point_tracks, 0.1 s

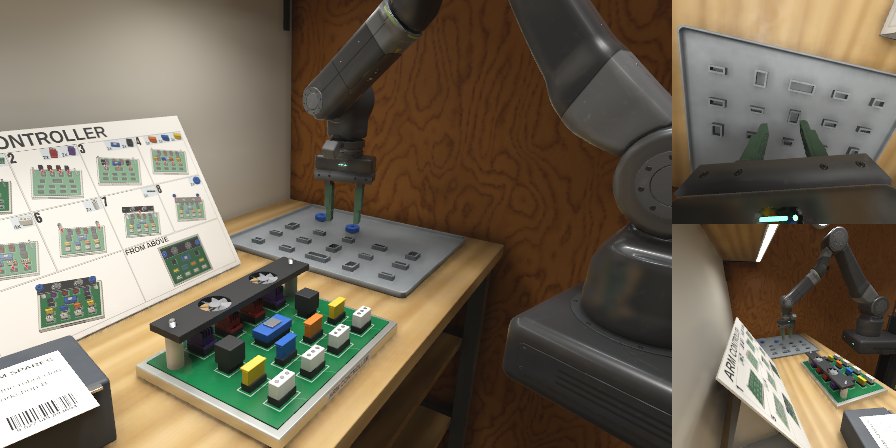R 14 -16 966, -4 95 31, -97 -12 23, 45. Base. Camera 375, 4 -95 -32
0: (345.2, 154.6, 0.929)
1: (358.2, 216.7, 0.958)
2: (326.6, 212.9, 0.973)
base: (0.000, 0.000, 0.000)

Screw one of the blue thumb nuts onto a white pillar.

0: (349.9, 152.5, 0.978)
1: (362.3, 211.2, 1.011)
2: (331.9, 208.1, 1.023)
